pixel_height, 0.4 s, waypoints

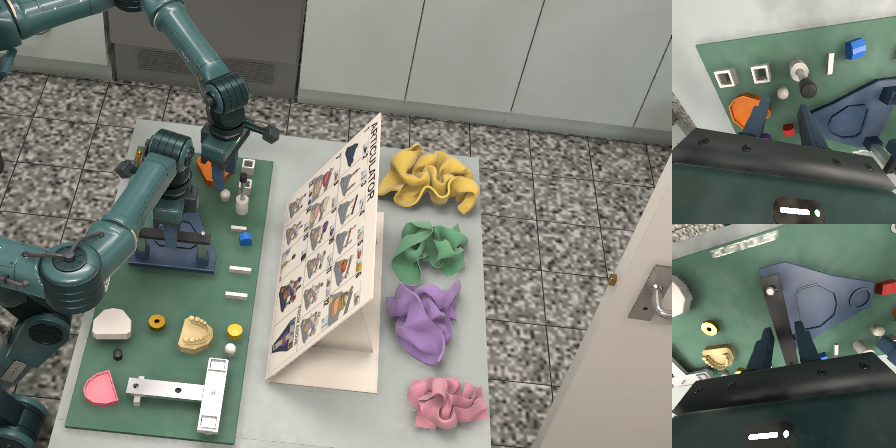R -147 1452 1236, 0 100 0, 5 0 100, 30. L -65 1468 1402, 0 100 0, -40 0 -92, 40. Base. Camera 1543, 8 75 66, 99 -10 0

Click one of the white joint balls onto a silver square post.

R172224117500502500500 L224175075 B500500500
